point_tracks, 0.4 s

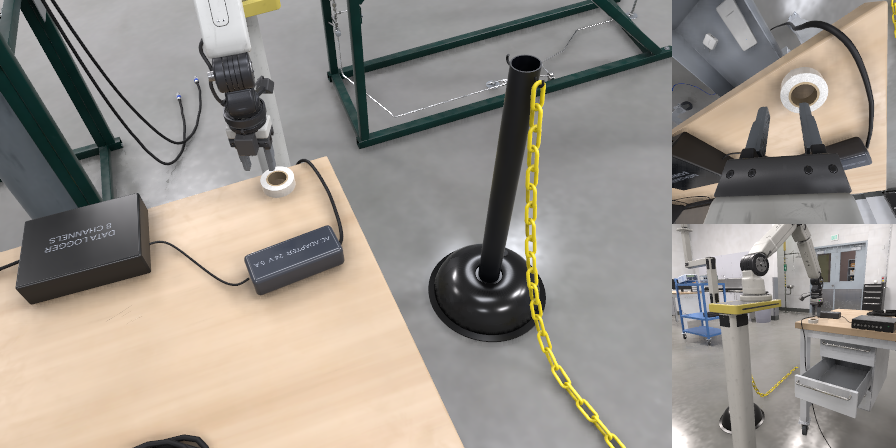R -137 -108 1003, 10 65 75, 99 1 -15, 34. Camera 1084, -10 -65 -75
0: (243.0, 107.7, 0.913)
1: (243.4, 162.1, 1.007)
2: (272.9, 162.0, 0.999)

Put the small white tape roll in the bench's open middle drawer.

0: (247.0, 118.7, 0.931)
1: (247.0, 171.2, 1.025)
2: (276.1, 171.2, 1.017)
